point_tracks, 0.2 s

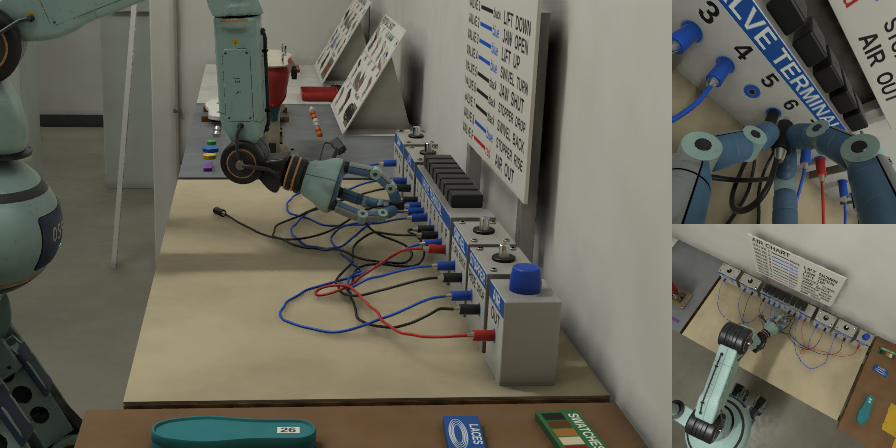R 90 -32 1840, 95 30 -2, 2 -15 -99, 8, tips 0 -13 146, 9 6 145, -10 7 145. Base. Camera 1344, 2 -96 -28
0: (320.5, 181.3, 1.843)
1: (389.4, 204.9, 1.854)
2: (390.6, 202.1, 1.827)
3: (0.000, -0.013, 0.146)
4: (0.009, 0.006, 0.145)
5: (-0.010, 0.007, 0.145)
base: (0.000, 0.000, 0.000)

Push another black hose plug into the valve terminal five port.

0: (328.6, 192.3, 1.856)
1: (395.6, 216.3, 1.878)
2: (398.9, 212.4, 1.847)
3: (0.001, 0.007, 0.134)
4: (-0.016, -0.011, 0.124)
5: (0.011, -0.006, 0.131)
